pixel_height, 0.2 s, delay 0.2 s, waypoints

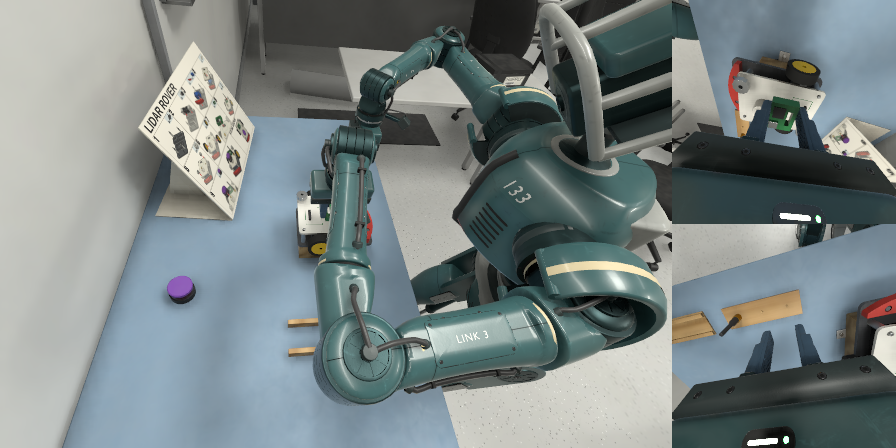R 133 554 712, 0 100 0, 11 0 -99, 32. L 56 503 467, -3 97 25, -99 0 -12, 35. Base. Camera 675, 9 75 65, 99 -12 0

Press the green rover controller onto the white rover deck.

R359159122500500500500 L315209145500501501465 B500500500
